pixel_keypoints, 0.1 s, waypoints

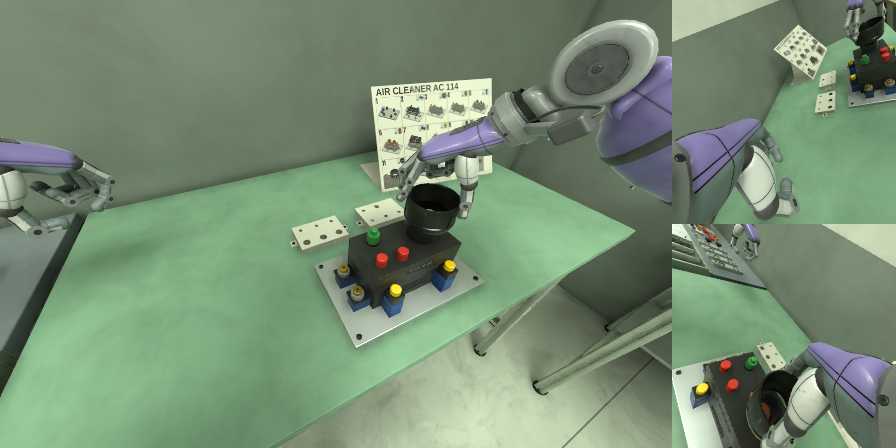R 158 -38 396, 1 75 66, -82 -37 43, 81, tips 14 -3 125, 24 96 127, 6 91 126, -10 43 56. L -351 -5 334, 0 75 66, -43 60 -67, 15, tips 18 -25 106, 17 -68 108, 6 -43 74, -10 -40 66. Base. Head 0 41. Camera 1269, 0 -75 -66

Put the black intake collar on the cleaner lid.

R616359506619480514569455497t500516501i500498500m500491499r500499500 L173366500236504500264482500i500500500m500500500r500500500 B500500500 E501496
